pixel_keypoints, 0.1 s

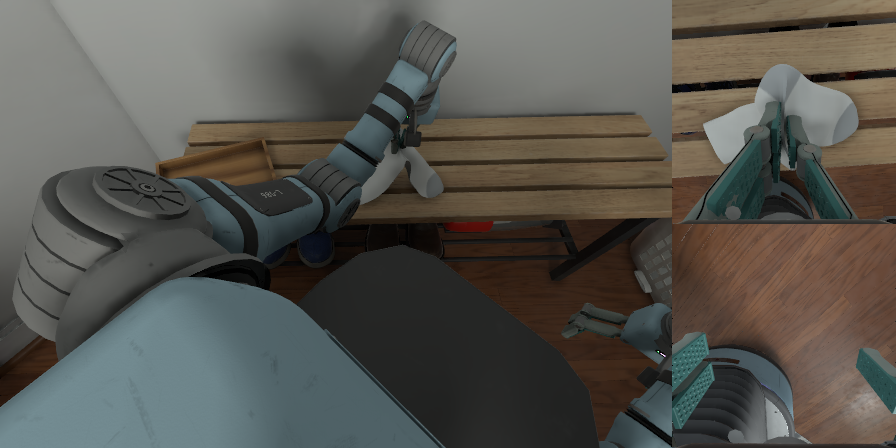R 450 217 552, 1 51 86, 72 59 -35, 120. L 129 -169 678, 2 28 96, 100 4 -3, 4. Camera 1079, -1 -50 -86

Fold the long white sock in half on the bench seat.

R831671500728649500813742500 L583315461572366472563365471
